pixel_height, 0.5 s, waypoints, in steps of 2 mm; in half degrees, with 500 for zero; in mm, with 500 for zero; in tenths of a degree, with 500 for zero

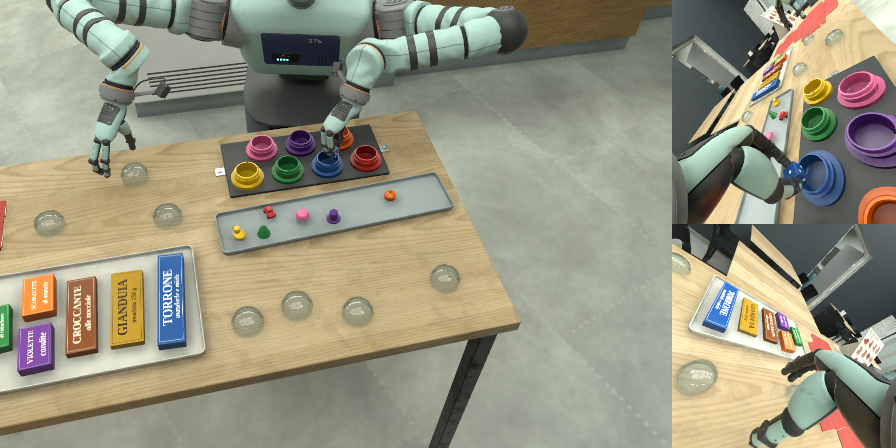R -398 891 924, 0 100 0, -44 0 -90, 71, tips 13 -3 105, 18 81 106, 4 81 105. L 28 950 1036, 1 100 0, 58 0 81, 8, tips 13 -25 104, 13 -54 105, 6 -37 57. Base. Camera 1822, 3 76 65, 100 -3 0

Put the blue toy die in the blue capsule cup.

R117157466i500500500m500500500 L326148432500500501492t501496499i501505499m500500500 B500500500
